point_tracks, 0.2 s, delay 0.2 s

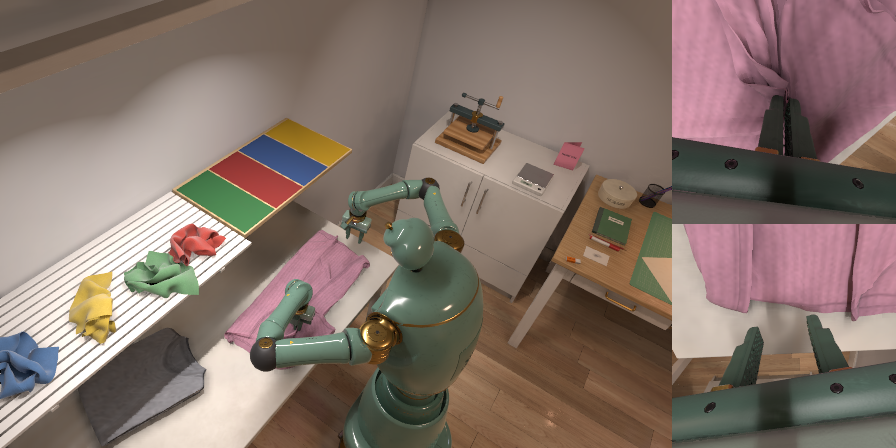R 75 58 1982, -8 70 71, -90 -35 26, 45. L -139 373 1725, -7 70 71, 95 26 -16, 4. Base. Camera 2302, 8 -71 -70
0: (356.2, 216.4, 1.898)
1: (360.2, 239.7, 1.974)
2: (346.0, 234.1, 1.991)
10: (297.3, 306.5, 1.640)
11: (299.9, 326.7, 1.723)
12: (293.6, 324.7, 1.727)
base: (0.000, 0.000, 0.000)

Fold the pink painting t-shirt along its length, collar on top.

10: (295.7, 304.4, 1.636)
11: (297.8, 324.5, 1.719)
12: (292.6, 322.9, 1.722)
